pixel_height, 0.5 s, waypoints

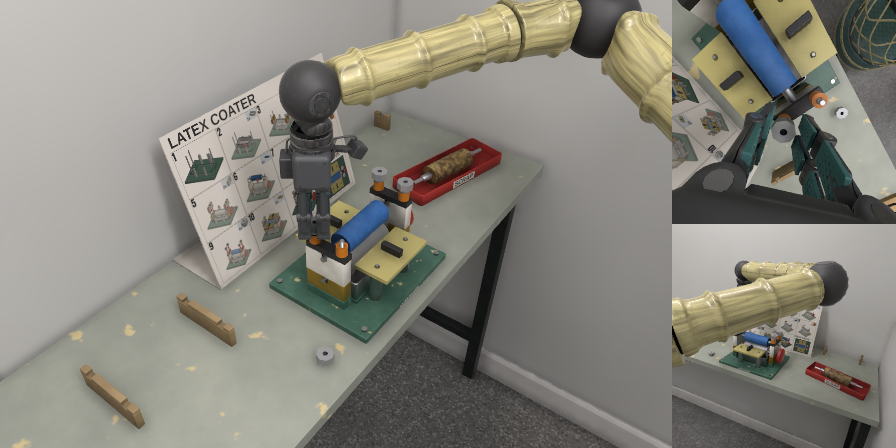R -36 617 762, 0 100 0, 1 0 -100, 34. Base. Camera 792, 0 63 77, 100 0 0

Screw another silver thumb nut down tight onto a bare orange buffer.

R313220176500535500466 B500500500
